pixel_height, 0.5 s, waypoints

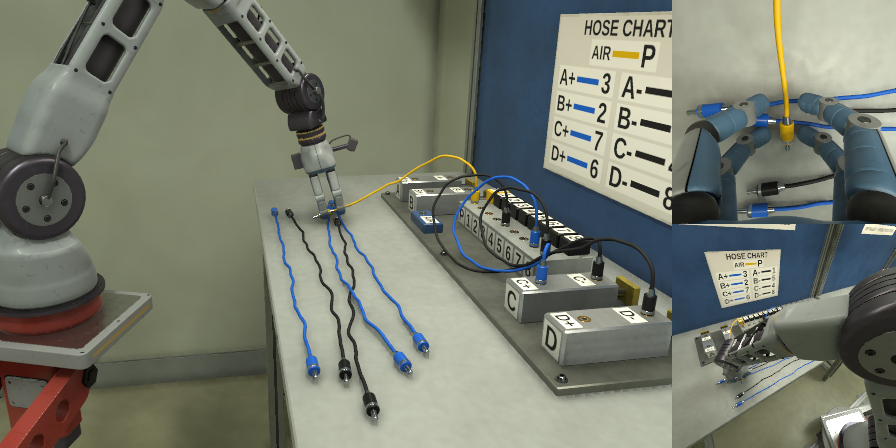R -9 378 1251, 25 97 3, 11 1 -99, 26, tips 19 -21 146, 18 21 146, -18 21 146, -18 -21 146. Base. Camera 402, 0 32 95, 100 0 0

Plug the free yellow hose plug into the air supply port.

R330209019500500500499t500501500i500498500m500499500r500502500
